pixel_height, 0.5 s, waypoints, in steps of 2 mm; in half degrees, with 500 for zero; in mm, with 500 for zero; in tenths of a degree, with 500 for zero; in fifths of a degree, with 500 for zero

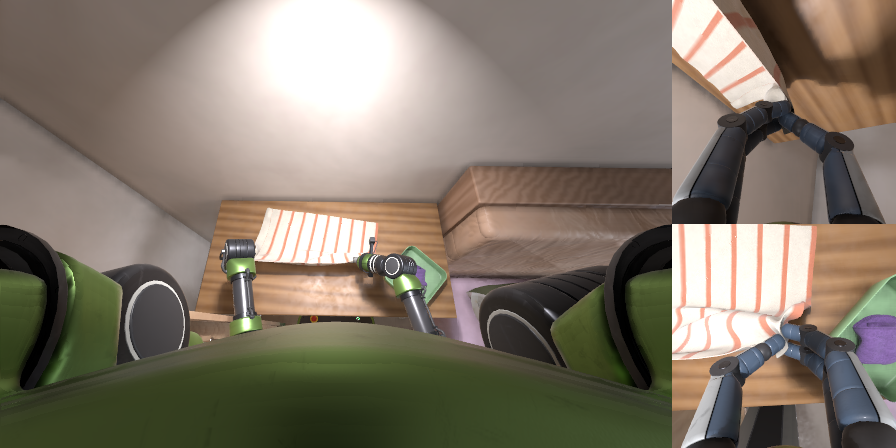R 115 884 247, 1 93 36, 100 -1 -1, 0, tips 0 -7 143, 12 6 145, -12 5 144. L -343 885 256, -5 91 42, -71 26 -65, 0, tips 0 3 142, 12 -1 144, -12 -7 146. Base. Head 0 66. Camera 1821, 0 91 41, 100 0 0

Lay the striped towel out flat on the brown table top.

R365283431475500500500t500517491i500487494m500489494 L250279430469495494500t500486491i500511494m500517492 B500500500 E500500
